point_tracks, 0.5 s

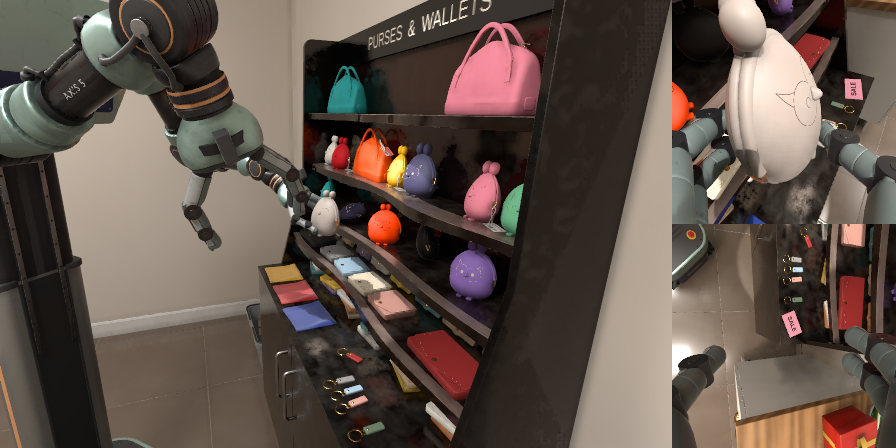R -103 -6 485, 20 77 61, 88 -42 23, 95, tips 0 -56 146, 12 56 147, -12 56 147. L -35 0 972, 68 67 -30, -64 35 -68, 49, tips 0 34 145, 12 -36 146, -12 -29 146. Camera 630, 1 -96 -28
0: (216.6, 131.6, 0.412)
1: (210.1, 237.3, 0.472)
2: (294.5, 199.7, 0.499)
3: (0.000, -0.056, 0.146)
4: (0.012, 0.056, 0.147)
5: (-0.012, 0.056, 0.147)
10: (290.8, 192.4, 1.008)
11: (312.0, 227.8, 0.949)
12: (330.1, 218.3, 0.996)
13: (0.000, 0.034, 0.145)
14: (0.012, -0.036, 0.146)
15: (-0.012, -0.029, 0.146)

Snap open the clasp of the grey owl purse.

0: (232.6, 124.0, 0.438)
1: (244.5, 204.0, 0.533)
2: (307.8, 182.5, 0.520)
3: (0.000, -0.044, 0.145)
4: (0.012, 0.046, 0.147)
5: (-0.012, 0.046, 0.147)
10: (292.2, 188.1, 0.893)
11: (303.3, 228.5, 0.819)
12: (325.5, 222.2, 0.841)
13: (0.000, 0.011, 0.139)
14: (0.012, -0.018, 0.143)
15: (-0.012, -0.013, 0.142)
